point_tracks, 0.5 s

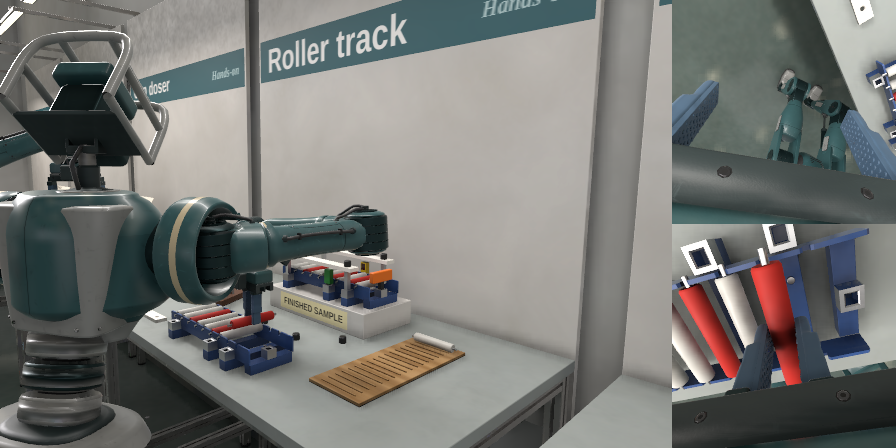R -198 222 1153, 0 99 13, 66 10 -74, 21. L -681 -40 1282, 0 99 13, 100 0 0, 110. Base. Camera 468, 1 -99 -13
0: (250.7, 266.9, 1.137)
1: (247.0, 314.4, 1.168)
2: (256.3, 318.6, 1.138)
10: (74.0, 162.0, 1.267)
11: (101.8, 207.8, 1.282)
12: (52.5, 207.8, 1.282)
base: (0.000, 0.000, 0.000)

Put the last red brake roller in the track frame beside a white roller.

0: (247.8, 273.3, 1.139)
1: (246.4, 321.6, 1.161)
2: (251.1, 323.7, 1.147)
10: (74.0, 162.1, 1.267)
11: (101.8, 207.9, 1.282)
12: (52.5, 207.9, 1.282)
